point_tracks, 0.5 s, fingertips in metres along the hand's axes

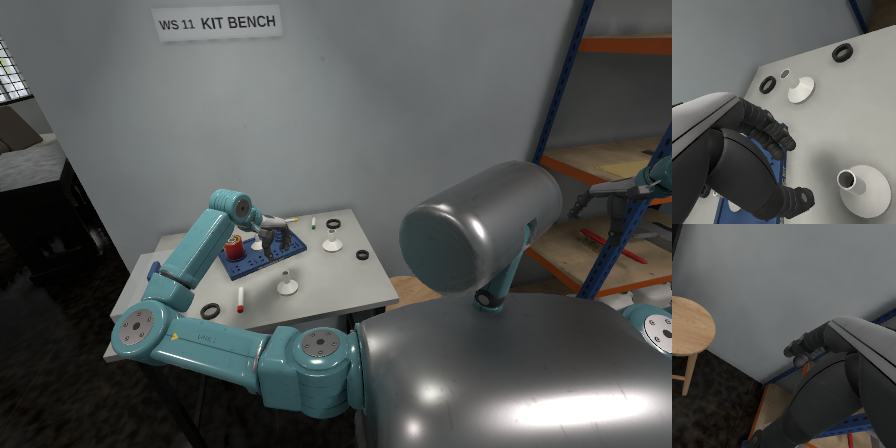R 586 5 682, 4 84 53, -7 -53 85, 96, tips 15 -12 123, 21 106 124, 4 106 125. L -161 76 830, 4 84 54, -47 49 -74, 41, tips 15 -19 124, 24 -75 126, 7 -75 125. Base. Camera 616, -4 -84 -53
0: (616.5, 176.5, 0.618)
1: (614.0, 240.1, 0.633)
2: (573.3, 212.6, 0.731)
3 thumb: (0.015, -0.012, 0.123)
4 index: (0.021, 0.106, 0.124)
5 middle: (0.004, 0.106, 0.125)
10: (270.3, 213.3, 0.765)
11: (269.9, 256.8, 0.807)
12: (283.4, 244.4, 0.853)
13 thumb: (0.015, -0.019, 0.124)
14 index: (0.024, -0.075, 0.126)
15 middle: (0.007, -0.075, 0.125)
base: (0.000, 0.000, 0.000)

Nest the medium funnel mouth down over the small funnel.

0: (616.4, 176.5, 0.617)
1: (614.0, 240.1, 0.632)
2: (573.3, 212.6, 0.731)
10: (277.1, 228.8, 0.758)
11: (275.4, 271.4, 0.802)
12: (291.2, 259.1, 0.843)
13 thumb: (0.015, -0.018, 0.124)
